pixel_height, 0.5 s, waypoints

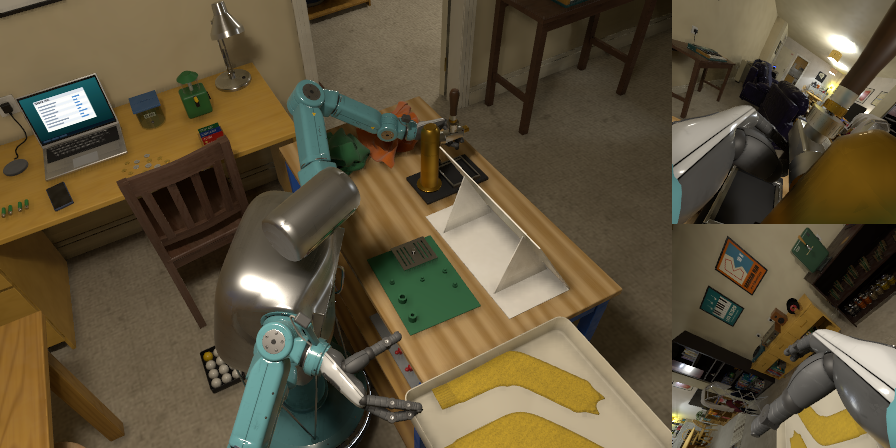R 21 814 407, 98 0 20, 19 29 -94, 96, tips 15 -12 123, 21 106 124, 4 106 125. L 259 1073 1295, 71 29 -64, -67 1 -74, 4, tips 15 -33 124, 16 -59 125, 6 -45 62. Base. Camera 1223, -8 73 68, 99 11 0

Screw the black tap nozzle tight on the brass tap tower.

R403371409500500500500 L457138157476558485514t500510500i499490500m500501509 B500500500
